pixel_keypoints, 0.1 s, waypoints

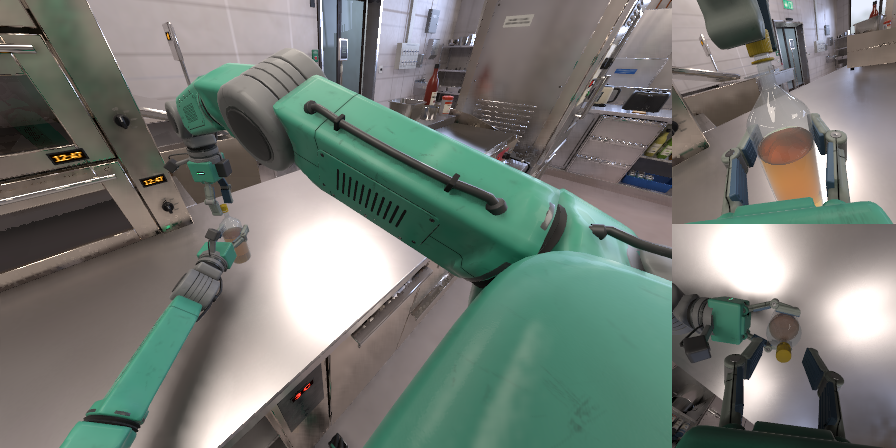R -307 -51 606, 0 80 60, 7 -60 80, 50. L -305 16 671, 3 -61 79, 100 2 -2, 56. Base. Camera 1410, 0 -79 -61

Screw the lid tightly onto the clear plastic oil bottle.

R372406500 L380550500408507501387506500 B500501500
